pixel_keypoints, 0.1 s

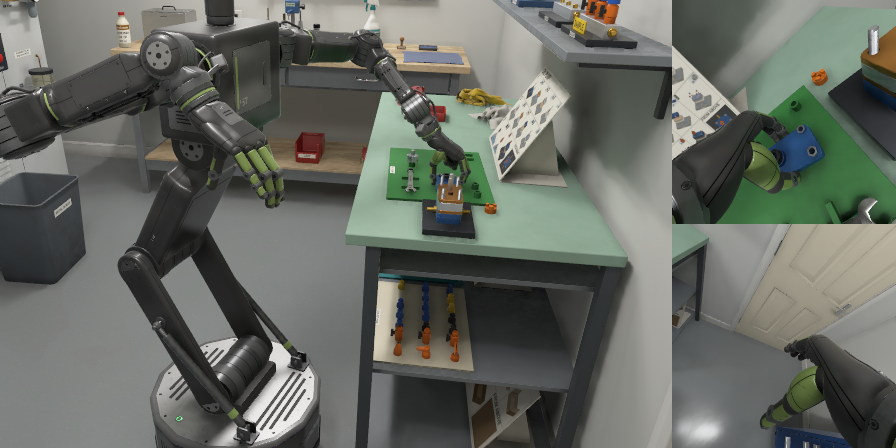R -142 -54 896, -2 90 43, 92 18 -34, 96, tips 15 -12 123, 21 106 124, 4 106 125, -13 107 122, -28 104 102. L 311 -119 1615, -3 89 46, -99 -9 11, 52, tips 15 -12 125, 24 -79 125, 6 -79 125, -10 -43 56, -22 -42 51. Base. Camera 1489, 2 -90 -44

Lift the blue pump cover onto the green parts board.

R404333500376438500441456500 L614375501599436500619438501t502469493i499516497m499516496r500500500l500500500 B500500500
